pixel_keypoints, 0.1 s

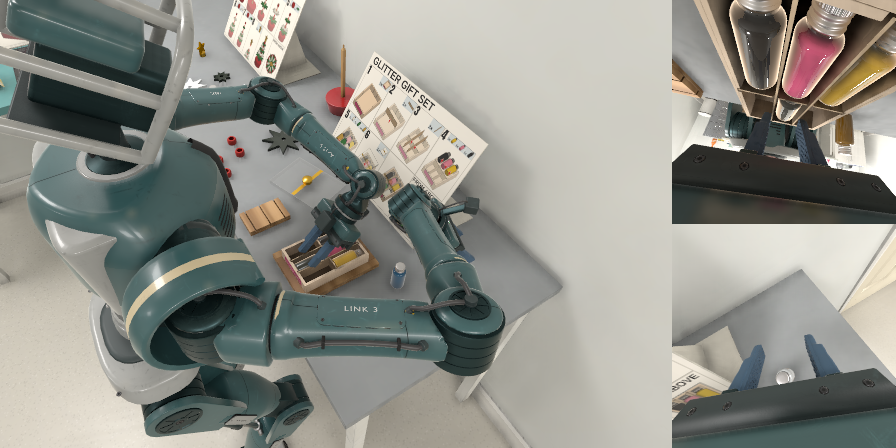R 264 46 929, 64 38 67, 19 76 -62, 56. L -59 69 988, -61 73 32, 51 67 -54, 35. Base. Camera 868, 0 -63 -78

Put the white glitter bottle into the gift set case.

L505486500480559497466529502 B500500500
